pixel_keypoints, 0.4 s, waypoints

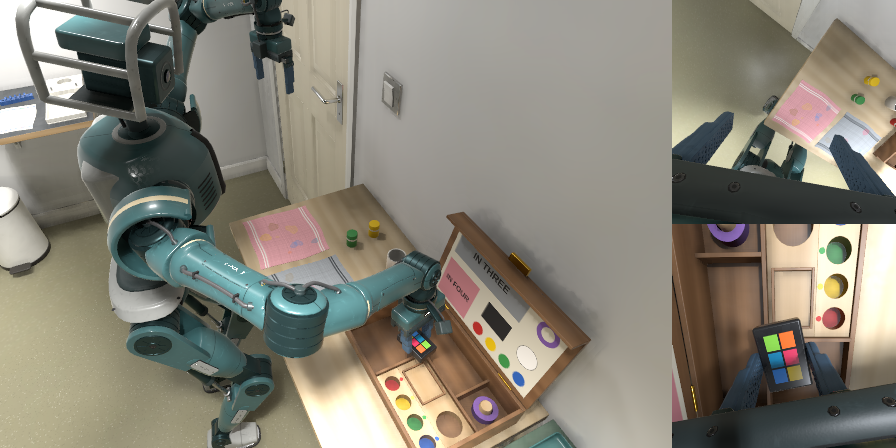R 176 251 948, 8 79 61, -79 42 -44, 49. L -163 -378 1153, 0 72 70, 72 48 -50, 110. Base. Camera 944, 0 -72 -70

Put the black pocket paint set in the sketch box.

R591667483598713476576728489 L433217500
